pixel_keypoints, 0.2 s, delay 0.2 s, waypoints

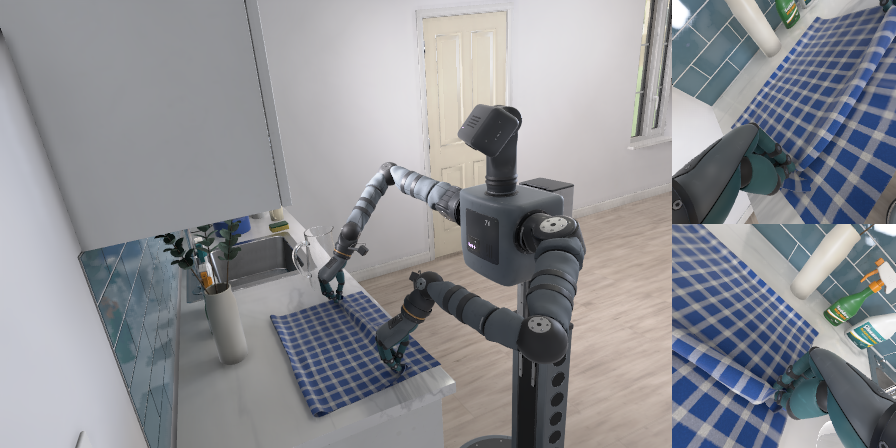R 1 241 1300, 19 92 35, -88 32 -35, 0, tips 15 41 124, 22 53 127, 2 49 125, -13 46 122, -28 49 109. L 149 333 973, 21 93 31, 98 -19 -8, 0, tips 13 -47 121, 22 -47 124, 3 -49 127, -12 -47 122, -28 -49 109. Camera 673, -13 -94 -32

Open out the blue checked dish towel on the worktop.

R493558499502604499497608499t505534481i496476489m503491495r500501500l500500500 L555634500t507474485i497519490m501512492r500501500l500500500
